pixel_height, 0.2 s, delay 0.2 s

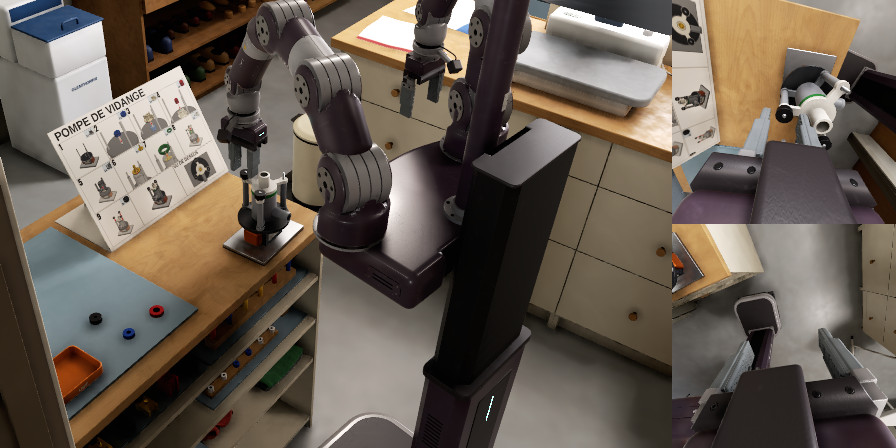R 247 849 1540, 0 100 0, 67 0 74, 94. L -150 973 1423, 0 100 0, 84 0 -54, 38. Base. Camera 1159, 4 62 78, 100 -6 0

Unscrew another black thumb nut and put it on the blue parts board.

R419102310500500500500 L244171173500518500500 B500500500
